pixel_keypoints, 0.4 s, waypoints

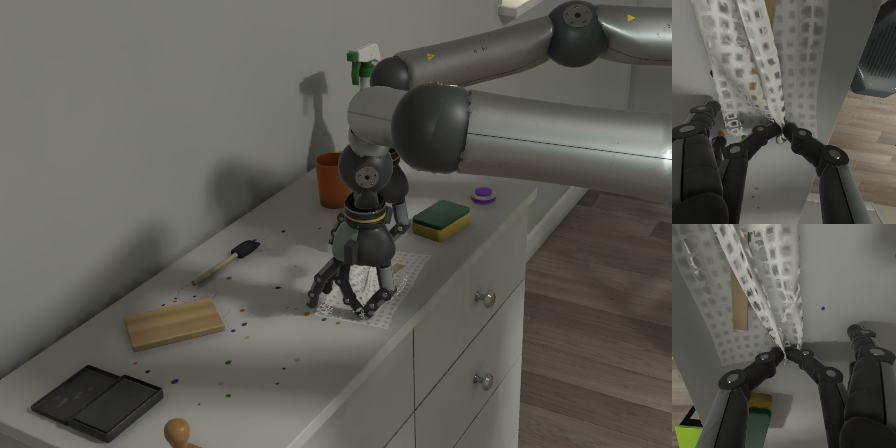R 77 29 1600, 1 88 47, -91 -19 38, 0, tips 0 -9 146, 23 78 145, 0 7 148, -23 86 142. L 43 123 1418, 1 88 48, 88 22 -41, 0, tips 0 8 146, 23 -77 145, 0 -9 148, -23 -77 145. Camera 776, -5 -89 -45

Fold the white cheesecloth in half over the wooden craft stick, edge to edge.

R545429500550525500539522500t500511495i500501499m500484493r500500500 L529517500535622499520616500t500490496i500499500m500515493r500500500
